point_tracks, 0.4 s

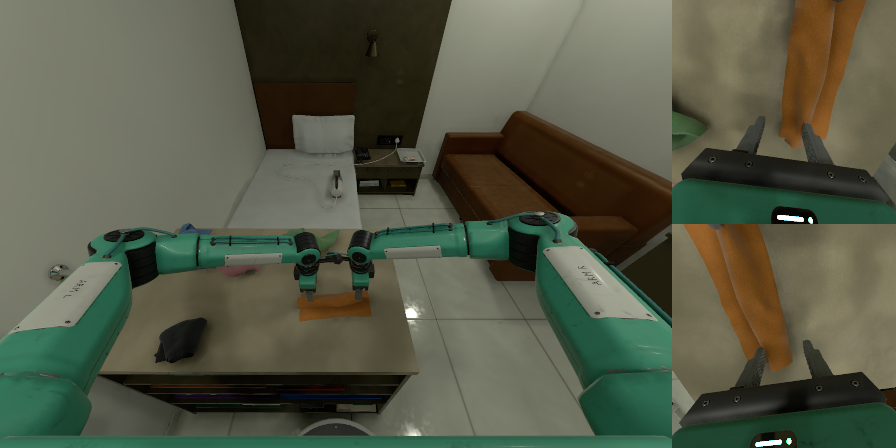R 73 216 760, 0 74 68, 0 -68 74, 55. L -83 220 756, 0 74 68, 0 68 -74, 55. Base. Head 0 42. Camera 1522, 0 -74 -67
0: (359.0, 265.0, 0.679)
1: (357.3, 296.7, 0.733)
2: (355.8, 277.1, 0.788)
10: (307.5, 266.9, 0.675)
11: (309.6, 298.6, 0.728)
12: (311.4, 278.8, 0.783)
base: (0.000, 0.000, 0.000)
head: (0.000, 0.735)

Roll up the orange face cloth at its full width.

0: (361.0, 267.5, 0.679)
1: (359.1, 297.4, 0.736)
2: (357.7, 280.7, 0.783)
10: (305.6, 273.3, 0.663)
11: (308.1, 302.2, 0.724)
12: (309.6, 287.0, 0.765)
